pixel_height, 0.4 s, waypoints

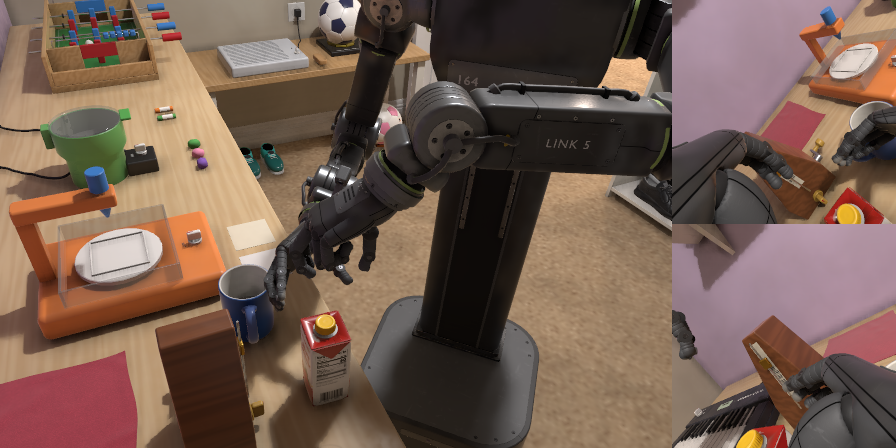R -24 498 516, 37 21 -91, -93 0 -37, 81, tips 13 -8 104, 18 86 105, 3 87 106, -11 87 102, -23 86 87. L 6 400 453, 0 100 0, 99 0 10, 49, tips 12 -9 104, 20 -70 106, 6 -70 105, -8 -34 56, -18 -33 50. Camera 644, 1 60 80, 100 -1 0

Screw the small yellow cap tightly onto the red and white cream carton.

R314260165500498499500t500499500i500500500m500500500r500501500l500500500 L336262246500500501499t500500500i500500500m500500500l500500500
